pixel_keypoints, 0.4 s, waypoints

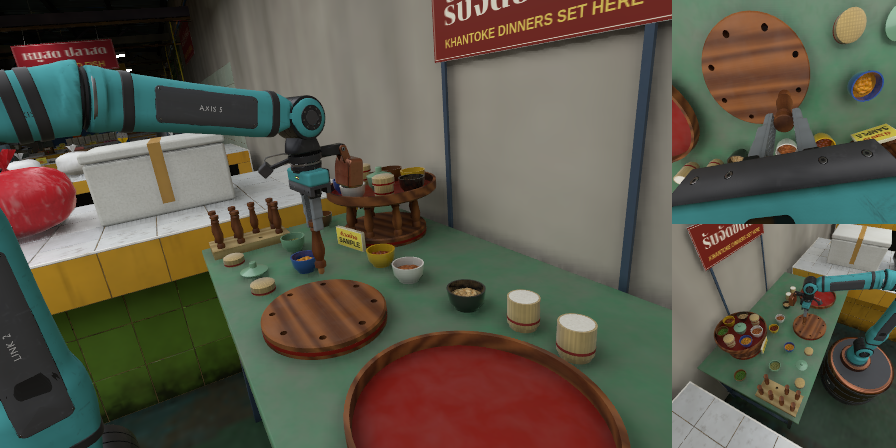R -46 -2 872, 12 94 32, -48 -22 85, 25. Base. Camera 465, -13 -94 -31

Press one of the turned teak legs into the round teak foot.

R509444319519540336514536316 B500500500
